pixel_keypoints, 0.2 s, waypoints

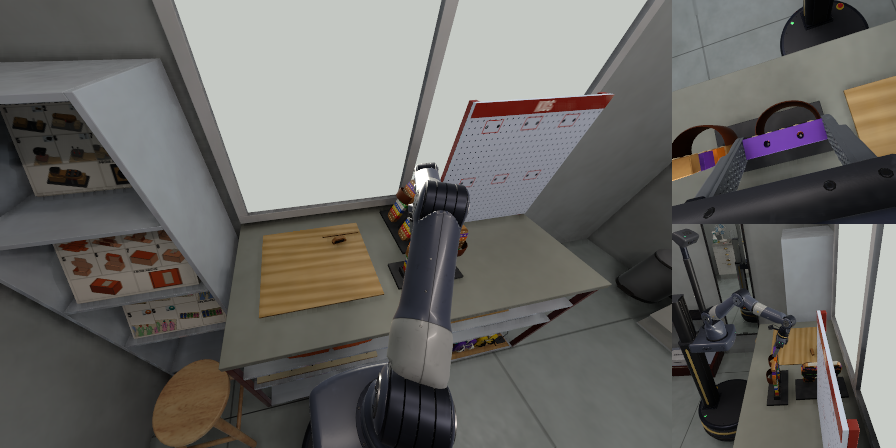R 327 41 827, 10 95 29, -98 14 -15, 81. Base. Head -12 43. Camera 843, 0 -73 -68

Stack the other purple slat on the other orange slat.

R587472513597516511575521512
